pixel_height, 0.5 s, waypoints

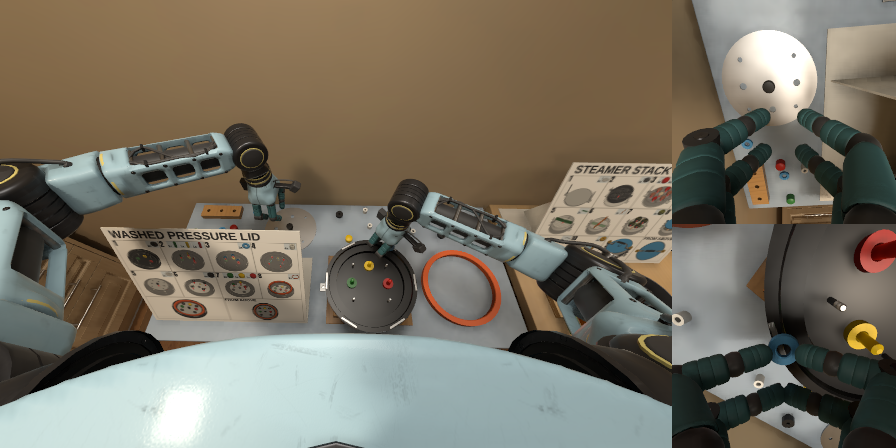R 143 595 274, -2 100 3, -76 1 -65, 15, tips 19 -16 108, 19 16 108, -19 6 108, -19 -6 108. L -173 522 339, 0 100 0, -10 0 -99, 22, tips 19 19 131, 19 -19 131, -19 -19 131, -19 18 131. Base. Head 0 60. Camera 679, 0 87 49, 100 0 0

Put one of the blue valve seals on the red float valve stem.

R384261092499466500485t500502499i500497498m500496498r500504498 L273210156500499500500i500500500m500500500r500500500 B500499500
